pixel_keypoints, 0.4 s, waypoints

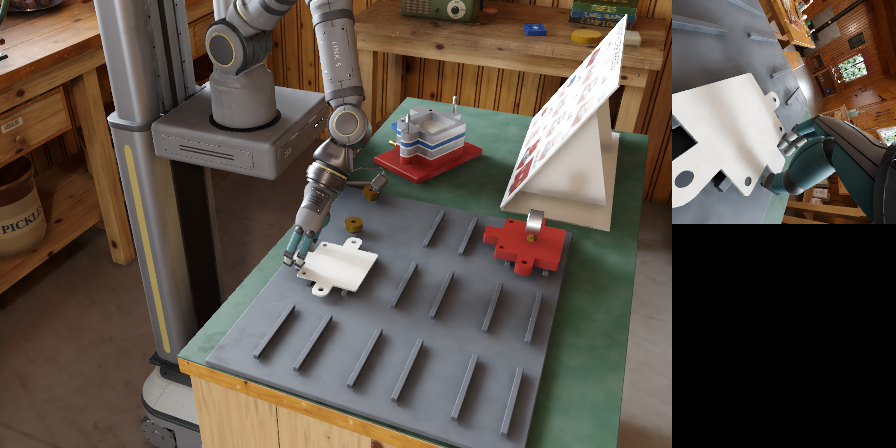R -53 49 1079, -24 76 60, -39 49 -78, 38, tips 13 14 105, 18 64 106, 3 64 105. Base. Camera 657, -1 -84 -55

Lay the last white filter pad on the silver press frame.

R483457500473533496461555504t500505500i500493500m500495500 B500500500
